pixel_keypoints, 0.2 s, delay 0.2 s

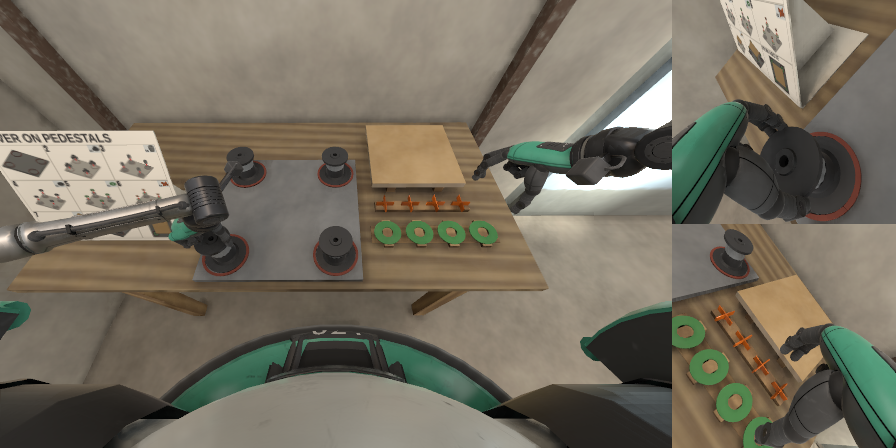R 337 -71 467, -1 52 85, -42 -78 47, 84, tips 15 -3 124, 24 96 125, 6 96 125, -10 40 66, -22 39 59. L -304 35 550, 1 55 84, 97 21 -15, 77, tips 14 -2 124, 23 -92 125, 6 -95 125, -11 -43 56, -22 -42 51. Base. Head 0 55. Camera 577, 0 -52 -85

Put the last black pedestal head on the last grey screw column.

R705377500680478497641422503t500500500i500500500m500501500r500500499l500500500 L350480514392527514363517510t502484500i500510501m500507500r500500500l501500500 B500500500
